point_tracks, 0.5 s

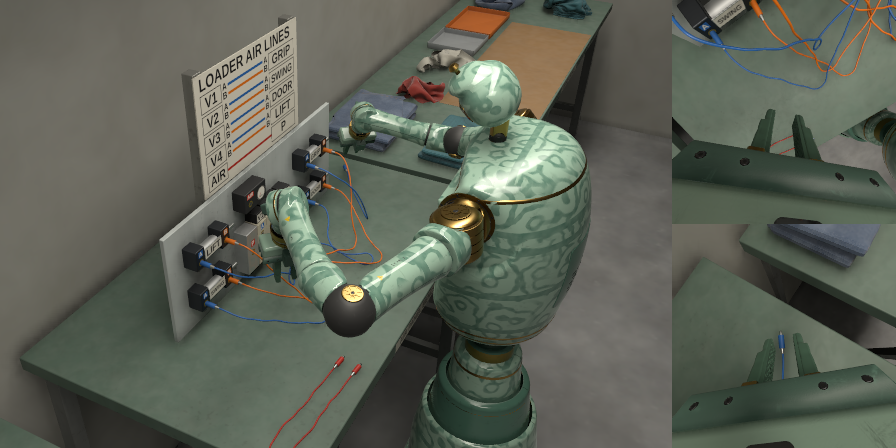R 48 -240 2374, -18 37 91, 96 -16 25, 26. L -111 111 1619, -7 69 72, 95 -17 26, 26. Base. Camera 1234, 1 -82 -57
0: (357.6, 130.6, 2.264)
1: (343.1, 149.5, 2.368)
2: (356.7, 147.6, 2.379)
10: (285.7, 236.4, 1.532)
11: (294.6, 271.4, 1.625)
12: (274.5, 275.4, 1.613)
base: (0.000, 0.000, 0.000)

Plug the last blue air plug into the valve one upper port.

0: (351.7, 133.6, 2.273)
1: (339.3, 151.4, 2.380)
2: (353.3, 150.1, 2.388)
10: (285.9, 236.4, 1.532)
11: (294.9, 271.3, 1.625)
12: (274.8, 275.3, 1.613)
